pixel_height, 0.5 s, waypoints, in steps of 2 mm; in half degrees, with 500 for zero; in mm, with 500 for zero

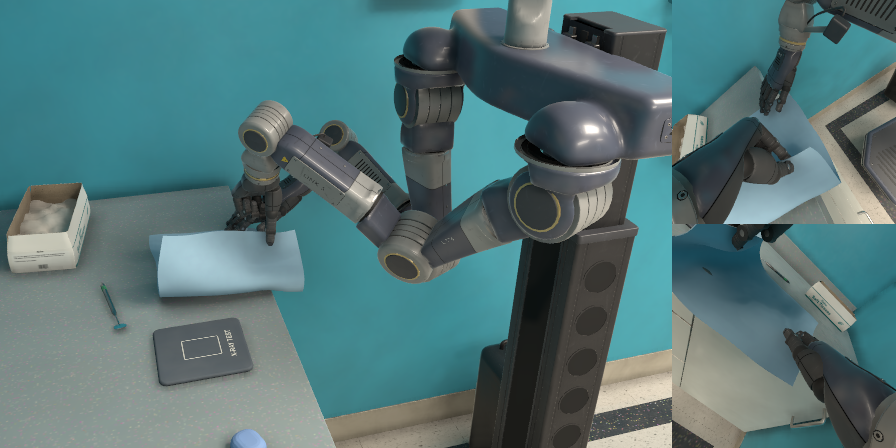R -109 726 1326, -11 99 -4, -92 -12 -38, 30, tips 55 104 75, 26 144 96, 4 153 102, -17 145 97, -40 122 85. L -111 621 1139, 7 98 -21, 32 -22 -92, 0, tips 14 -39 125, 16 -52 126, 6 -45 63, -10 -42 56, -22 -42 51. Camera 1584, 1 46 89, 100 -1 0

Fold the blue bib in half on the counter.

R311229433494499512499t501500500i500500500m501499501l500500500 L259222472500493501501t502485495i502514495m500500500r499499500l500500500
